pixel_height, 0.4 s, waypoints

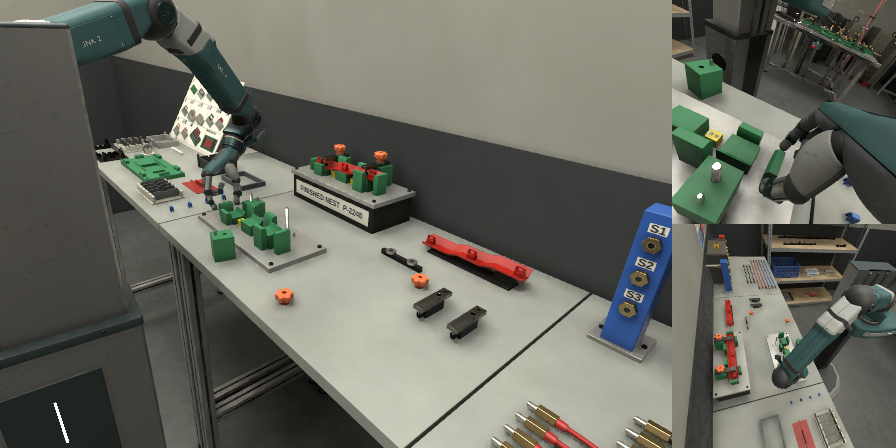R -270 413 1016, 21 94 -27, -80 1 -60, 28, tips 15 17 124, 15 76 125, 6 43 74. Base. Camera 445, 1 42 91, 100 -3 0

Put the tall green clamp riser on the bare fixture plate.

R222180095502501501503t500498500i500502500m500500500 B500500500
